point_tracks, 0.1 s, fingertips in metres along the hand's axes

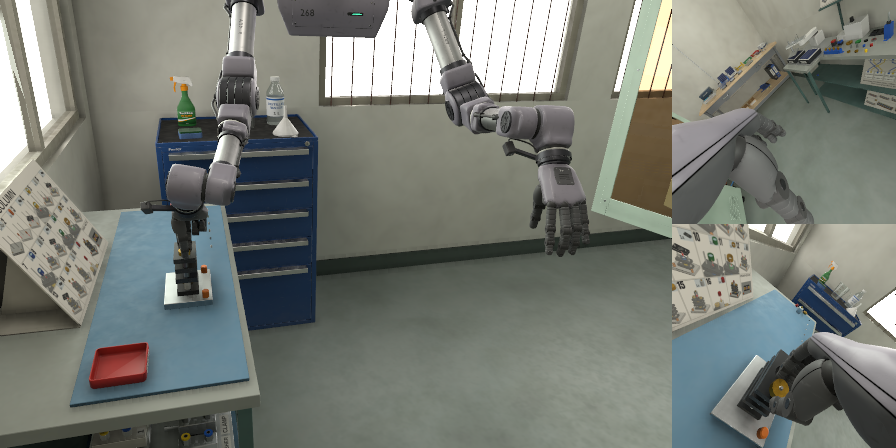R -349 59 1220, -3 91 41, -29 -40 87, 20, tips 15 28 125, 22 65 126, 5 62 125, -12 43 56, -28 40 51. L 408 23 1037, -3 91 41, 0 -41 91, 96, tips 15 12 123, 26 -105 124, 5 -106 125, -16 -106 122, -40 -102 103. Base. Camera 703, 3 -91 -41
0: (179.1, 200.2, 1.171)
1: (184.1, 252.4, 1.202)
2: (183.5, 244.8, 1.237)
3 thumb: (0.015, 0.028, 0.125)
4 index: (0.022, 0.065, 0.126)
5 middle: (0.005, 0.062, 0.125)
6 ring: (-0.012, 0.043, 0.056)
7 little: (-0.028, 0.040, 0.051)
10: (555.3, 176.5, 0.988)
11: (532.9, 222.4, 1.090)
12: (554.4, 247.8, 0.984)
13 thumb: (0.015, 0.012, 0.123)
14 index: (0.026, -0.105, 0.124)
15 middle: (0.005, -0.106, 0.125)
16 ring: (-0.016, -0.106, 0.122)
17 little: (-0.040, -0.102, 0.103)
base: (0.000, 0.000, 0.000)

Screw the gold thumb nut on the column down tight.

0: (178.4, 200.2, 1.171)
1: (185.8, 252.2, 1.204)
2: (180.6, 245.2, 1.235)
3 thumb: (0.014, 0.029, 0.124)
5 middle: (0.005, 0.063, 0.125)
7 little: (-0.027, 0.040, 0.051)
10: (555.0, 176.6, 0.988)
11: (532.6, 222.5, 1.090)
12: (554.1, 247.9, 0.985)
